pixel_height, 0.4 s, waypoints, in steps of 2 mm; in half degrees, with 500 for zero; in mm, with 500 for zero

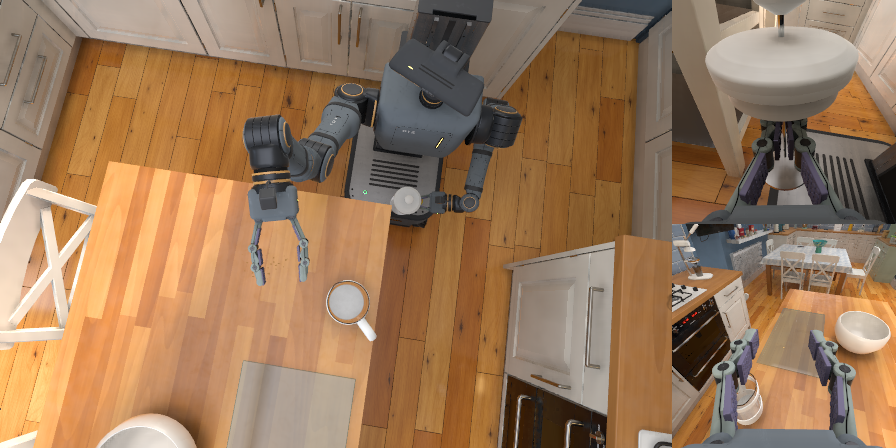R -90 725 45, 9 26 -96, -100 0 -10, 58. L 260 1546 358, -96 26 8, 4 -14 99, 4. Camera 2062, 0 98 18, 100 0 0

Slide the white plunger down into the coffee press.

R281272668 L404201258484503500496
